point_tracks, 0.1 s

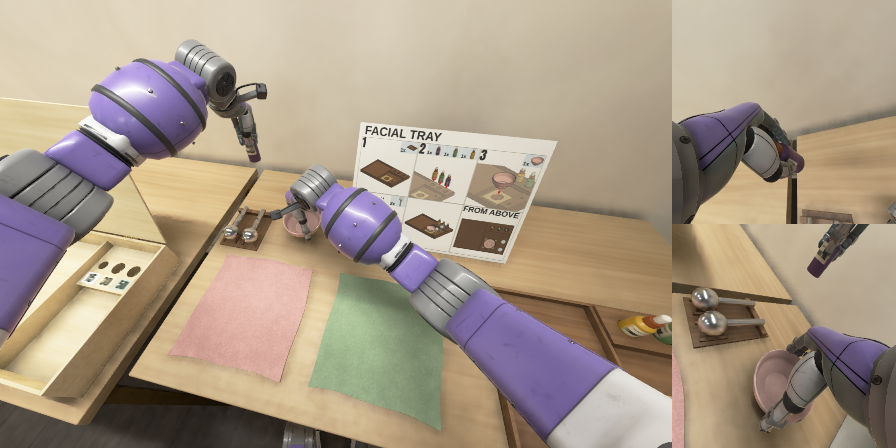R -100 -9 623, 0 64 77, -45 -69 57, 96, tips 16 -12 123, 21 99 125, 4 99 125, -13 96 121. L -223 -214 596, 0 64 77, 20 76 -62, 24, tips 15 -27 124, 21 -65 125, 4 -68 125, -12 -62 122. Base. Head 3 51. Camera 521, 0 -63 -77
0: (292.7, 186.9, 0.531)
1: (306.7, 234.7, 0.590)
2: (291.9, 206.3, 0.657)
3: (0.016, -0.012, 0.123)
4: (0.021, 0.099, 0.125)
5: (0.004, 0.099, 0.125)
6: (-0.013, 0.096, 0.121)
10: (235.5, 93.8, 0.503)
11: (250.7, 147.1, 0.582)
12: (251.3, 138.3, 0.610)
13: (0.015, -0.027, 0.124)
14: (0.021, -0.065, 0.125)
15: (0.004, -0.068, 0.125)
16: (-0.012, -0.062, 0.122)
base: (0.000, 0.000, 0.000)
head: (0.049, 0.883)

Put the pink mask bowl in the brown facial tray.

0: (293.3, 178.0, 0.506)
1: (306.9, 226.7, 0.570)
2: (293.1, 201.5, 0.627)
3: (0.014, 0.004, 0.127)
4: (0.021, 0.087, 0.127)
5: (0.004, 0.091, 0.126)
6: (-0.013, 0.092, 0.121)
10: (244.9, 95.2, 0.486)
11: (259.0, 148.3, 0.570)
12: (259.6, 142.1, 0.588)
13: (0.015, -0.042, 0.120)
14: (0.021, -0.057, 0.123)
15: (0.004, -0.060, 0.123)
